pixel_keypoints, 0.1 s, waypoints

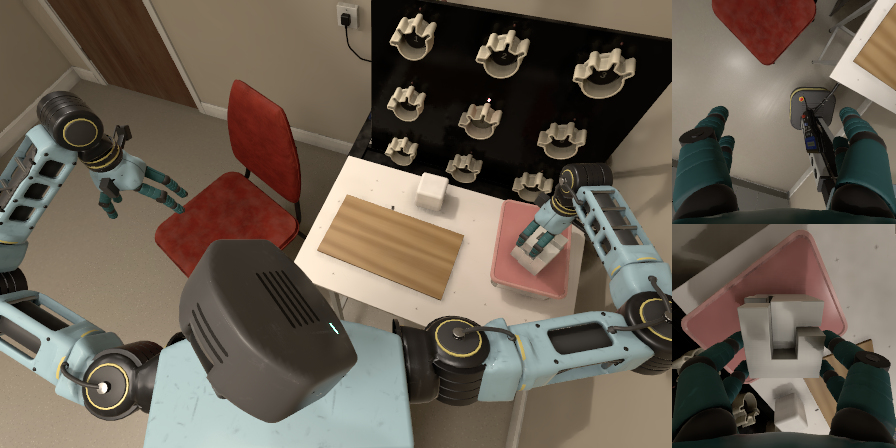R 483 29 928, 6 50 86, -77 57 -28, 73, tips 19 -44 131, 19 45 131, -19 45 131, -19 -44 131. L -368 -41 759, 8 49 87, 100 -7 -5, 112, tips 19 66 131, 19 -66 131, -19 -66 131, -19 66 131. Base. Camera 1020, -8 -49 -87

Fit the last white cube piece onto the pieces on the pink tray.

R720483511709507507689536514t500518499i500473497m500473497r500526497 L276410500344463500279471500 B500500500
